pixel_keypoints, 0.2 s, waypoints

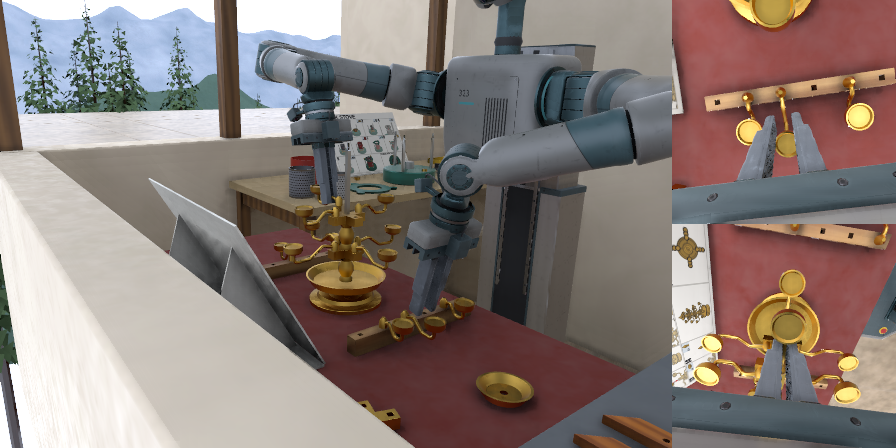R -14 -56 1145, 12 99 6, 81 -13 57, 6. L 154 142 938, -17 87 46, 81 -14 57, 22. Base. Camera 463, 1 -96 -26

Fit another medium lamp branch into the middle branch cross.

R486382501489465503496464500 L603532500 B500500500
